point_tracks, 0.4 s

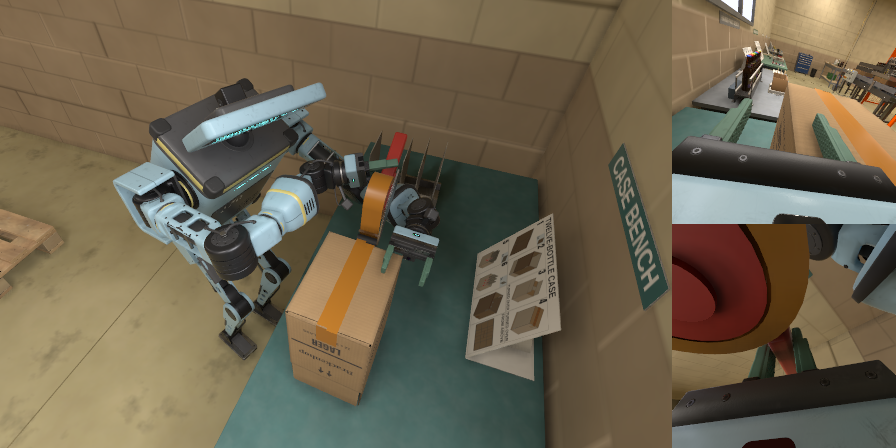R 148 -150 998, 99 -13 -11, 14 27 95, 22. L 156 115 895, -37 67 -64, -93 -30 22, 80. Base. Camera 1070, 4 -70 -72
0: (346.4, 171.5, 1.011)
1: (392.3, 161.5, 0.978)
2: (392.3, 168.2, 1.018)
10: (414.7, 236.5, 0.972)
11: (381.7, 265.4, 0.906)
12: (423.4, 279.8, 0.884)
base: (0.000, 0.000, 0.000)

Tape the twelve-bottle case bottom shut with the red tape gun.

0: (345.3, 176.8, 1.013)
1: (391.1, 168.7, 0.991)
2: (391.1, 171.9, 1.010)
10: (414.5, 238.7, 0.977)
11: (381.5, 268.7, 0.914)
12: (423.0, 282.4, 0.891)
